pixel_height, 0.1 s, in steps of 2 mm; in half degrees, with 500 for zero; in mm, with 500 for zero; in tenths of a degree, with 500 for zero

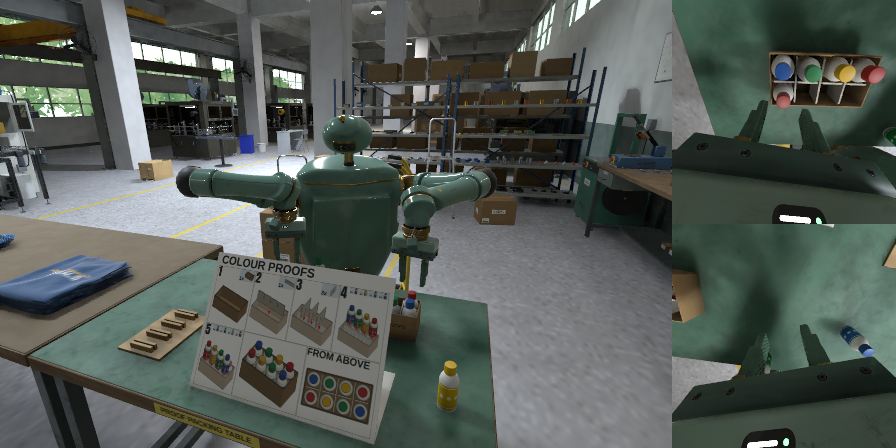R -146 412 939, 0 100 0, -100 0 -6, 45. L 199 436 849, -1 100 0, -86 -1 52, 45. Base. Camera 1432, 0 31 95, 100 1 0

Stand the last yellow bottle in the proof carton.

R287258510 L412276501500500500500
